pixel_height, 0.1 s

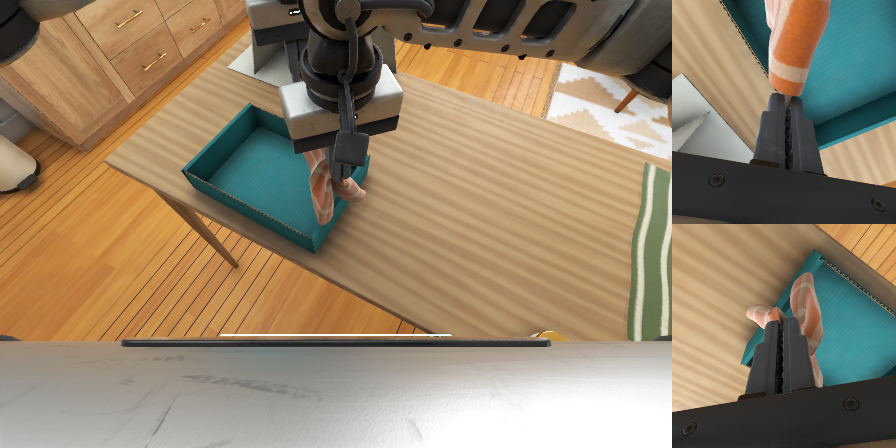R 5 306 236, 0 100 0, -95 0 -30, 2. L -56 307 415, 0 100 0, -95 0 -31, 2. Base. Head 0 63. Camera 521, 0 89 45, 100 0 0

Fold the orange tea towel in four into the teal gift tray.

R337156215500486500502 L285072214500486500498 B500500500 E501500
